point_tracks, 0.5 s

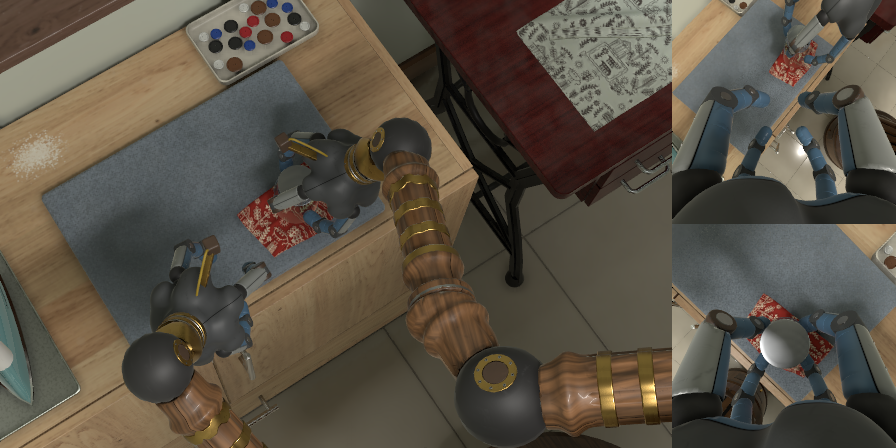R -56 -51 1734, -51 18 84, 74 -41 53, 64, tips 0 -39 179, 40 1 178, 0 45 179, -43 1 179. L -157 83 1561, 18 -29 94, 85 -43 -30, 63, tips 0 41 179, 40 0 179, 0 -41 179, -41 0 179. Camera 1713, 2 -33 -94
0: (338.1, 173.2, 1.633)
1: (277.7, 200.6, 1.712)
2: (318.9, 179.4, 1.757)
3: (0.000, -0.039, 0.179)
4: (0.040, 0.001, 0.178)
5: (0.000, 0.045, 0.179)
6: (-0.043, 0.001, 0.179)
10: (197.6, 314.5, 1.448)
11: (247.2, 270.0, 1.549)
12: (198.5, 294.9, 1.573)
13: (0.000, 0.041, 0.179)
14: (0.040, 0.000, 0.179)
15: (0.000, -0.041, 0.179)
16: (-0.041, 0.000, 0.179)

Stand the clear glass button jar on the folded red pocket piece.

0: (337.8, 174.3, 1.636)
1: (281.1, 199.7, 1.718)
2: (315.0, 182.2, 1.755)
3: (0.000, -0.027, 0.174)
4: (0.026, -0.001, 0.173)
5: (-0.004, 0.025, 0.172)
6: (-0.025, 0.002, 0.172)
10: (197.7, 314.5, 1.448)
11: (247.3, 270.1, 1.548)
12: (198.6, 294.9, 1.573)
14: (0.040, 0.000, 0.178)
